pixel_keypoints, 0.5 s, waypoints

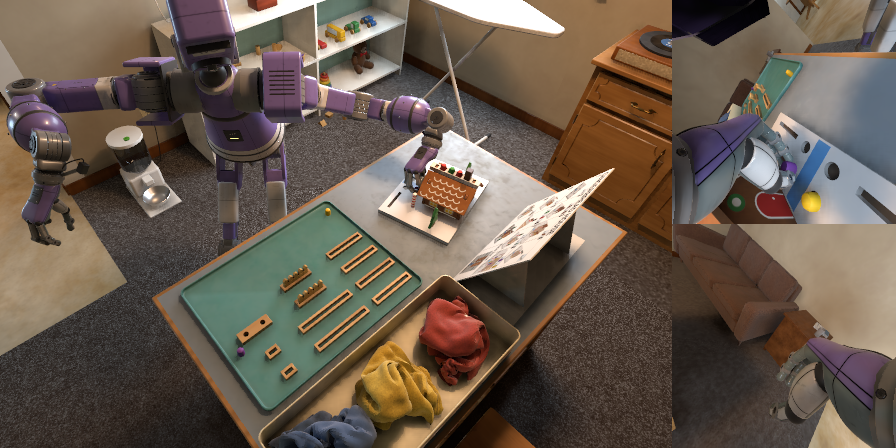R -690 23 1060, 1 65 76, -41 69 -59, 34, tips 15 22 125, 24 71 126, 6 71 125, -10 40 66. L 263 -116 1366, 17 84 52, 79 -43 44, 10, tips 15 -33 124, 24 -59 126, 7 -58 124, -10 -43 57. Base. Camera 1816, -1 -65 -76

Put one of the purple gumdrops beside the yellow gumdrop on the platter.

R201463500236499502217526498t500500500i500500500m500500500r500500499 L577394500584442502575449499t500503501i500497500m500498500r500500500 B500500500
